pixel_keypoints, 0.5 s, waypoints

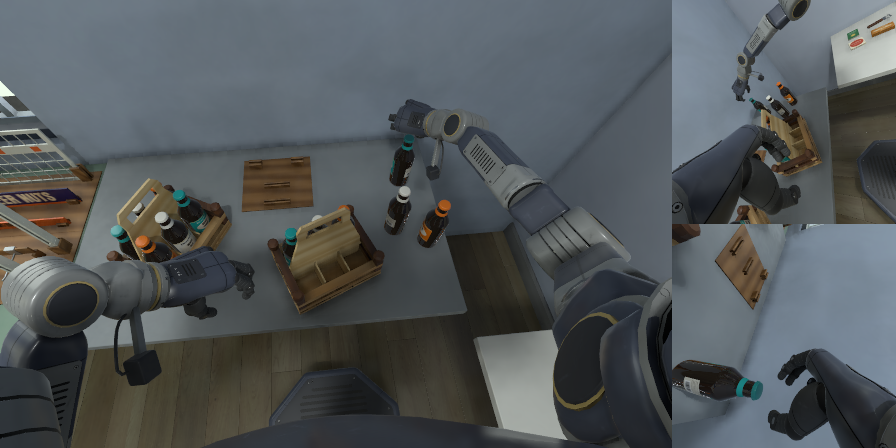R 198 -254 865, 26 -22 94, -93 -32 19, 44, tips 14 17 124, 24 76 125, 6 76 125, -10 40 66, -21 39 59. L -176 123 531, 0 50 87, -79 53 -31, 42, tips 15 -18 124, 24 -75 125, 6 -75 125, -10 -41 66, -21 -40 60. Base. Head -6 60. Camera 855, 0 -50 -87

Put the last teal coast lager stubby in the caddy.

R567375560582383552558371553t501499500i500501500m500501500r500500500l500500500 L365571500372630499409594502t500500500i500500500m500500500r500500499l500500500 B500500500 E500500
